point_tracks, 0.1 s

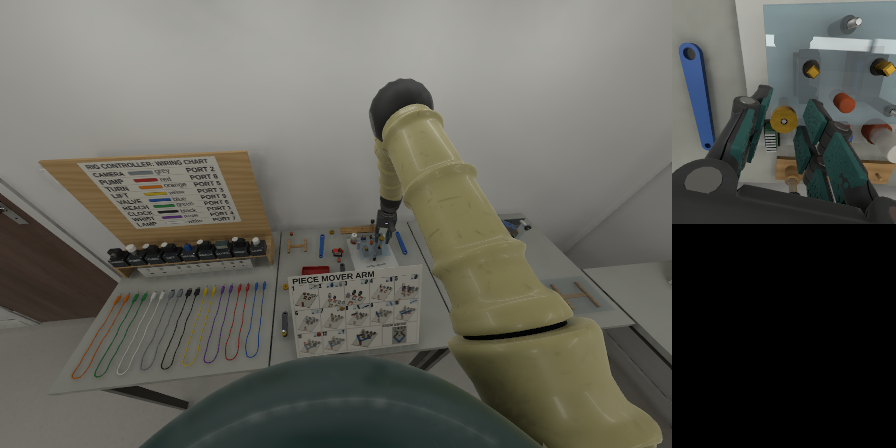R 216 61 1048, -1 71 71, -99 -10 9, 34. Base. Head -5 45. Camera 854, 0 -71 -71
0: (385.5, 217.4, 0.963)
1: (387.1, 236.6, 1.045)
2: (375.4, 235.4, 1.050)
base: (0.000, 0.000, 0.000)
head: (-0.089, 0.785)

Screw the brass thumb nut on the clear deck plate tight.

0: (385.4, 217.3, 0.963)
1: (386.9, 235.7, 1.049)
2: (375.4, 236.2, 1.046)
